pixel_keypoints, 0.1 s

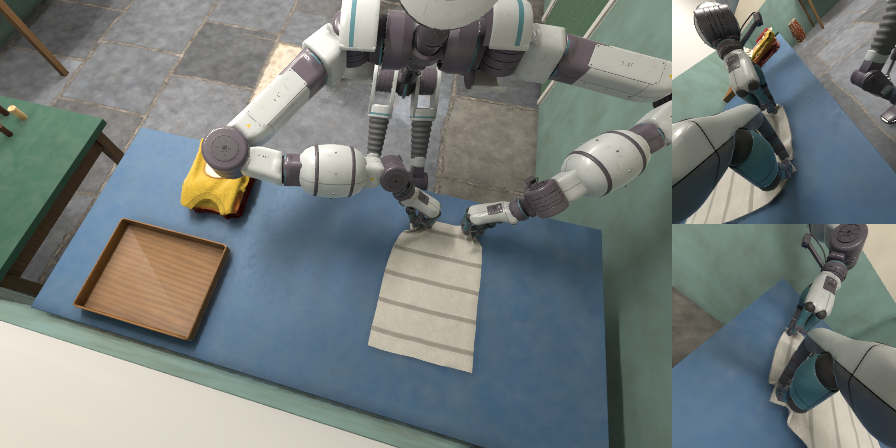R 272 1 1117, 0 58 82, 95 26 -19, 0, tips 22 49 152, 25 70 153, 9 56 78. L 439 28 1103, -4 57 82, 99 11 -2, 0, tips 22 -48 151, 25 -69 153, 9 -56 79. Base. Camera 1053, -2 -40 -92

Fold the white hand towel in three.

R589465502t502520493i503482493m500500501 L648479502636513501630512501t501483494i503518493m500500500 B500500500
